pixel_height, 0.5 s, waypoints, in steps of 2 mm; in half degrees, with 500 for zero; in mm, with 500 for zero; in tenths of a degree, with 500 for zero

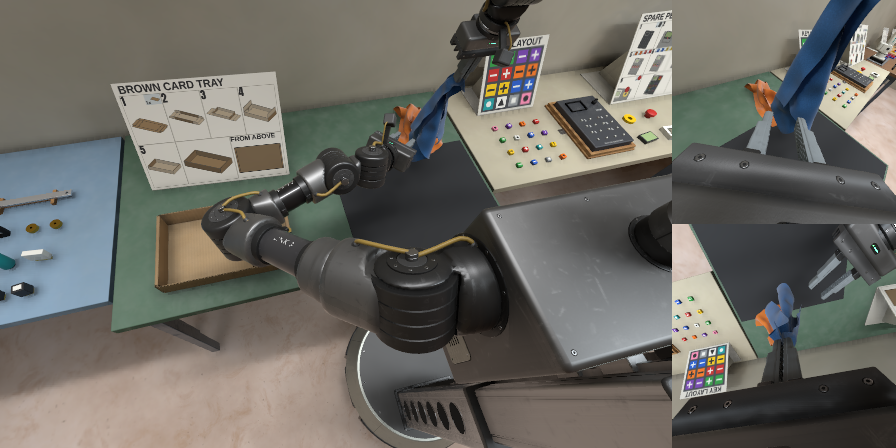R 299 444 630, -5 98 20, -97 0 -26, 2. L 206 615 595, 52 38 76, 82 0 -57, 32. Base. Camera 1606, 4 88 48, 100 -4 0

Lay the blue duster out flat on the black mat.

R460074581 L408136497500476499500 B500500500
